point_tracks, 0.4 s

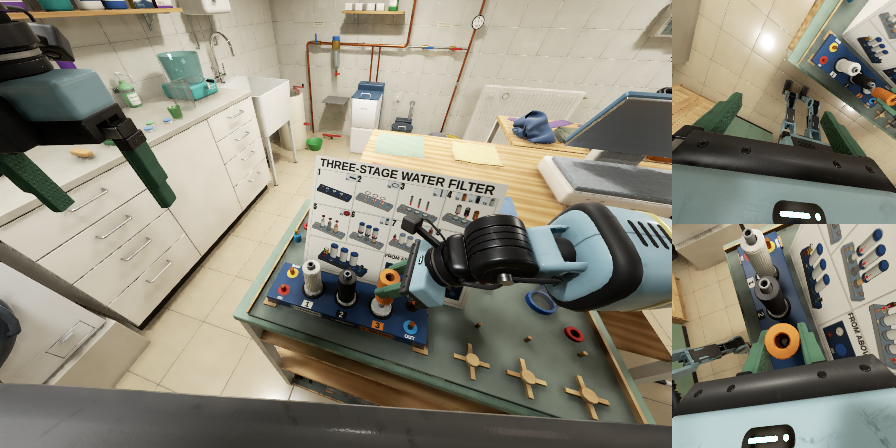R 99 117 445, -53 40 75, 41 -65 64, 37. L -262 -31 261, 0 71 71, 100 -4 4, 110. Base. Head 3 45. Camera 1394, 0 -71 -71
0: (437.2, 266.2, 0.356)
1: (380.4, 293.9, 0.427)
2: (388.3, 270.4, 0.464)
10: (1.3, 75.2, 0.176)
11: (167.3, 194.1, 0.263)
12: (51.1, 198.5, 0.258)
base: (0.000, 0.000, 0.000)
head: (0.052, 0.784)

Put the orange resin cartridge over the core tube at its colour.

0: (431.2, 277.7, 0.380)
1: (378.9, 300.2, 0.453)
2: (385.4, 280.7, 0.485)
10: (1.9, 75.6, 0.176)
11: (167.6, 194.3, 0.264)
12: (51.4, 198.7, 0.258)
base: (0.000, 0.000, -0.001)
